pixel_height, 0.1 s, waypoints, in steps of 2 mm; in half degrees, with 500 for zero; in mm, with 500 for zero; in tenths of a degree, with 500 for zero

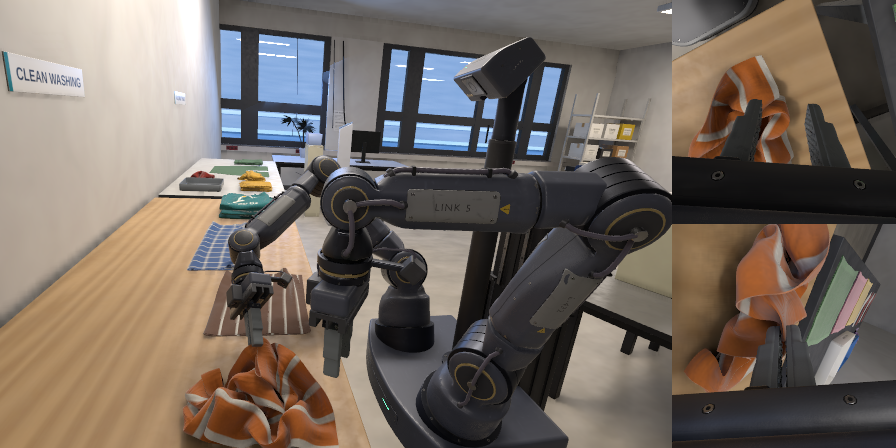R -124 421 621, 28 54 -80, 49 -79 -36, 4. L 24 316 443, 0 100 0, -32 0 -95, 36. Base. Camera 1318, 2 28 96, 100 -7 0

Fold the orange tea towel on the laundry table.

R257331455509516486498 L336359498501509501500 B500501500
